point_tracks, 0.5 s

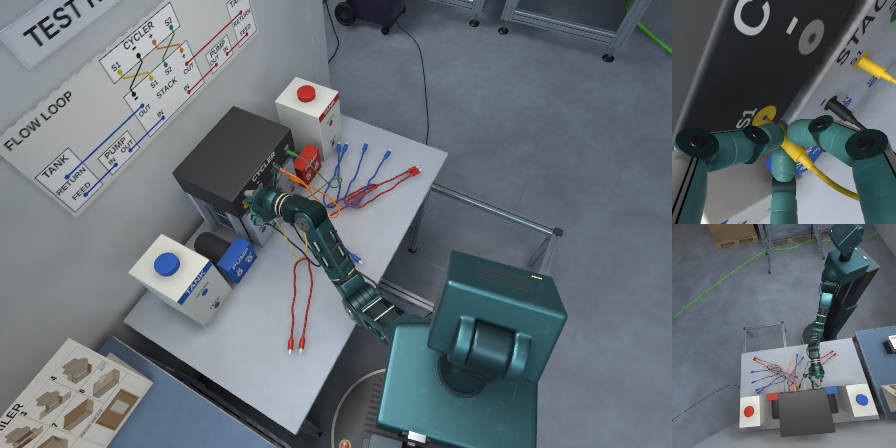R -232 -48 1163, -53 6 84, 67 63 38, 6, tips 0 -9 149, 10 6 151, -11 7 151. Base. Camera 2055, -6 -50 -86
0: (270.5, 201.5, 1.062)
1: (250.2, 203.1, 1.158)
2: (257.1, 209.1, 1.168)
3: (0.000, -0.009, 0.149)
4: (0.010, 0.006, 0.151)
5: (-0.011, 0.007, 0.151)
base: (0.000, 0.000, 0.000)

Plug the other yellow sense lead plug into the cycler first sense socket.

0: (267.9, 200.2, 1.065)
1: (247.9, 201.8, 1.161)
2: (254.8, 207.8, 1.171)
3: (0.000, -0.004, 0.146)
4: (-0.018, -0.002, 0.132)
5: (0.016, -0.002, 0.132)
